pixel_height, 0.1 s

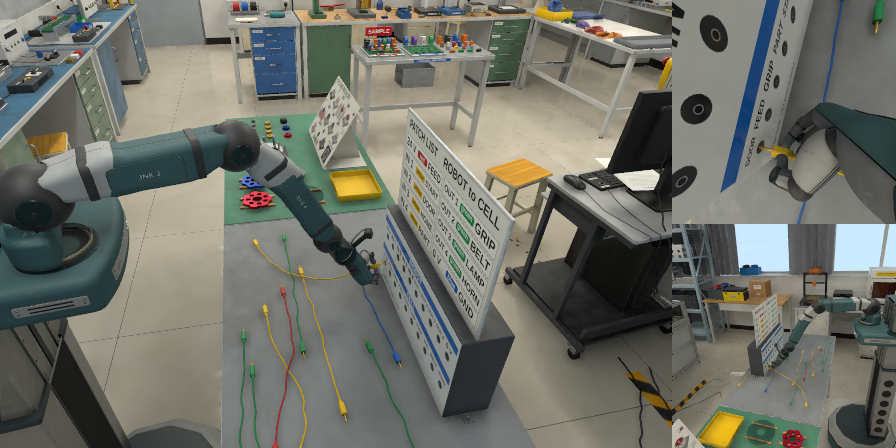R 124 830 950, 50 41 77, 20 81 -56, 2, tips 17 34 106, 19 57 108, 7 45 63. Base. Camera 889, 1 58 81, 100 -1 0

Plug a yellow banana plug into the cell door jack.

R376263064496501509498t503511495i502488493m500500500 B500500500
